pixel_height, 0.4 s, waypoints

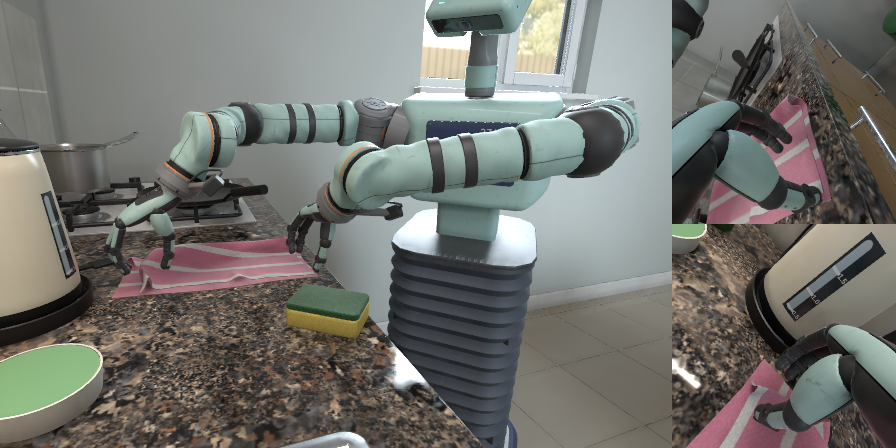R -272 223 541, -1 100 -1, -93 -1 -36, 38, tips 12 14 104, 18 65 105, 3 65 105. L -46 237 629, -26 96 6, 56 20 -80, 49, tips 15 -7 105, 18 -68 105, 3 -68 106. Camera 266, 1 28 96, 100 -2 0

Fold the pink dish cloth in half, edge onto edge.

R155244069500500500508t501496500i500504500m500504500 L306243049500500500498t498497500i500500500m500500500
